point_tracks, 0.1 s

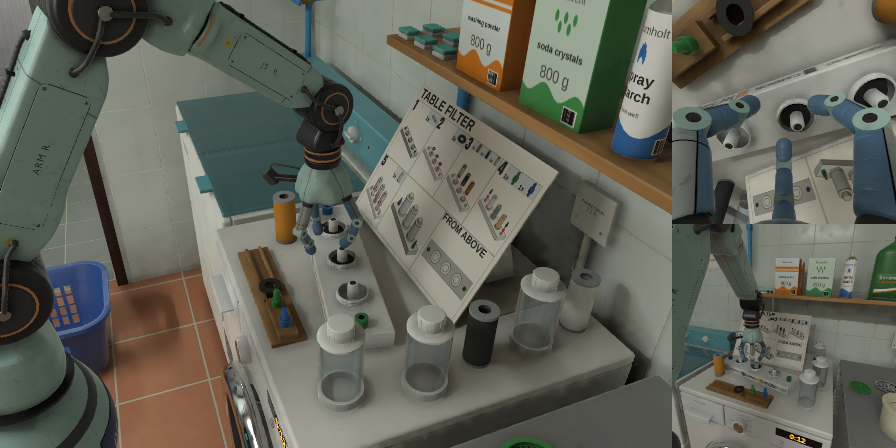R -20 25 1008, 0 84 54, 64 -42 64, 52, tips 0 -34 146, 29 17 146, -30 17 146. Base. Camera 659, 0 -84 -54
0: (322.3, 176.9, 0.943)
1: (309.7, 246.6, 0.984)
2: (336.6, 228.7, 1.031)
3: (0.000, -0.034, 0.146)
4: (0.029, 0.017, 0.146)
5: (-0.030, 0.017, 0.146)
base: (0.000, 0.000, 0.000)

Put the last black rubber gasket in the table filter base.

0: (298.1, 187.8, 0.937)
1: (285.9, 257.4, 0.978)
2: (314.3, 239.0, 1.025)
3: (0.000, -0.035, 0.146)
4: (0.030, 0.017, 0.146)
